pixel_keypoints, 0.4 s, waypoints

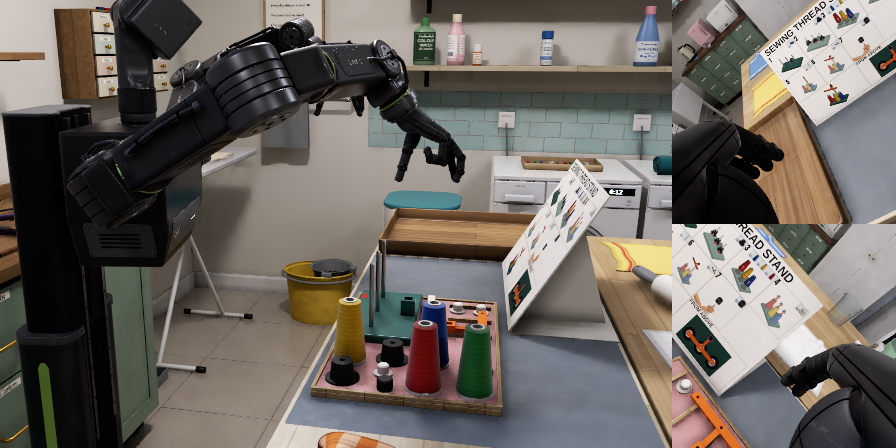R 154 -81 1120, 0 96 28, 100 -1 4, 81, tips 13 -8 104, 20 86 105, 5 86 105, -8 34 55, -18 32 51. L 6 -263 1568, 0 97 25, -100 -1 3, 81, tips 13 10 103, 18 -89 104, 3 -90 105, -11 -90 102, -24 -88 86. Base. Camera 500, 0 -97 -25

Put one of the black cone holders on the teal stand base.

R568397452534507457589501475t500507501i500494501m500498500r500499501l500500500 L502253499480332499523332499 B500500500
